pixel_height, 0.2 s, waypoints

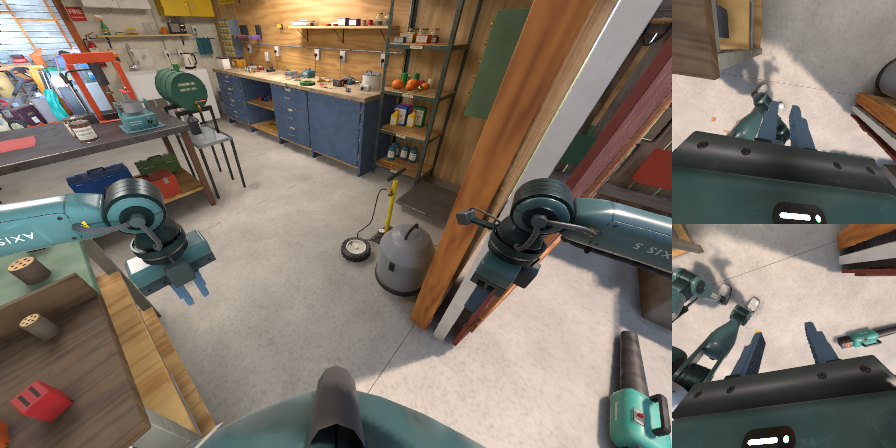R 276 394 262, 0 100 1, 72 -1 70, 57. L -271 395 263, 0 100 0, 72 -1 69, 17. Base. Head 0 40. Camera 586, 0 64 77, 100 0 0

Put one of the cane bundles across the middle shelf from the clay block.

R478292192500500500500 L195292190500500500500 B515498511
